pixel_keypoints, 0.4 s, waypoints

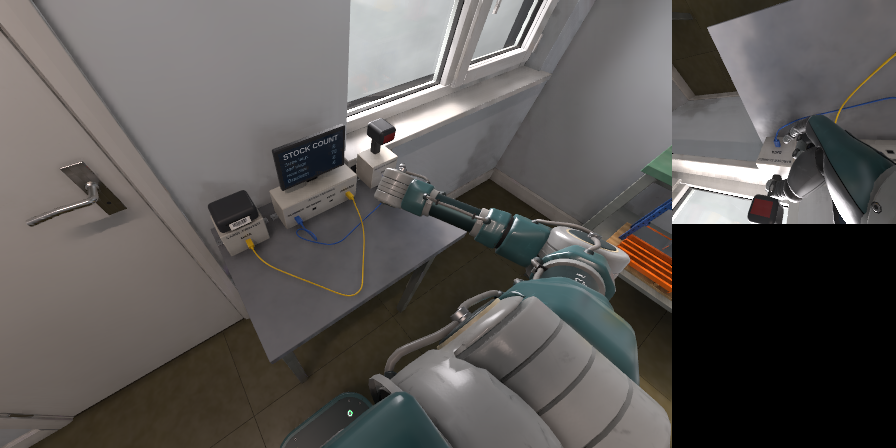R 184 -132 767, 26 -68 68, -6 69 72, 42, tips 15 8 124, 15 85 125, 6 44 74, -10 40 66, -22 39 59. Base. Head -33 52. Camera 673, 0 -61 -79

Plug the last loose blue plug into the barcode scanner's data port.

done
